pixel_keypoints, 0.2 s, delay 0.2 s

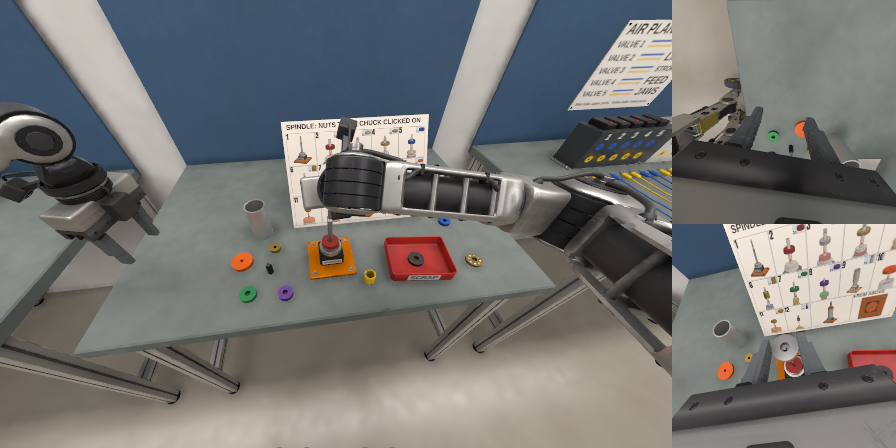R -13 -62 451, -15 -9 98, 98 -14 14, 36. L -371 36 421, 0 69 72, 10 -72 69, 58. Base. Head 0 46. Camera 509, 0 -70 -72

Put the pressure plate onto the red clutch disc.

R502477583483477564502473560 L253451499 E499500
